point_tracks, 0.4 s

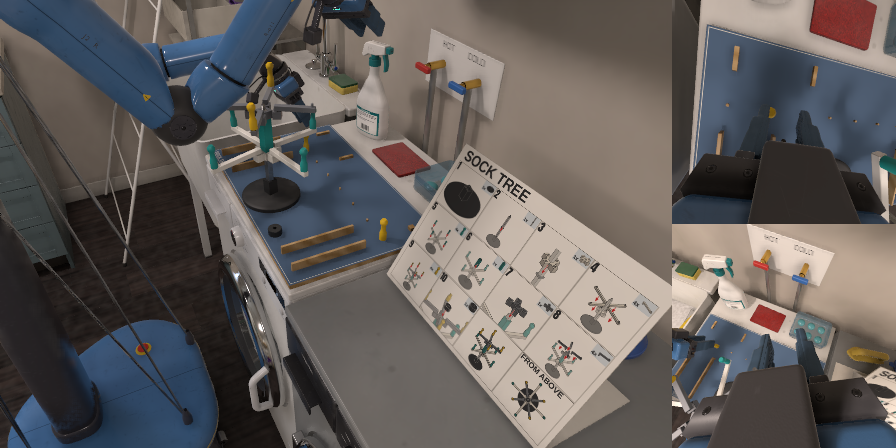R 63 -371 960, 51 18 84, 82 19 -54, 31. L -82 -276 1335, 47 67 57, 41 40 -82, 36. Base. Camera 1570, 0 -79 -62
0: (335.6, -10.1, 0.860)
1: (357.0, 26.1, 0.974)
2: (379.9, 25.6, 0.947)
10: (279.2, 79.2, 1.267)
11: (307.7, 120.0, 1.312)
12: (300.1, 115.0, 1.358)
base: (0.000, 0.000, 0.000)

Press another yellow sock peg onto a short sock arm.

0: (339.7, -9.7, 0.857)
1: (362.5, 25.6, 0.970)
2: (385.4, 24.8, 0.942)
10: (282.4, 87.7, 1.268)
11: (310.3, 125.6, 1.332)
12: (302.0, 116.8, 1.372)
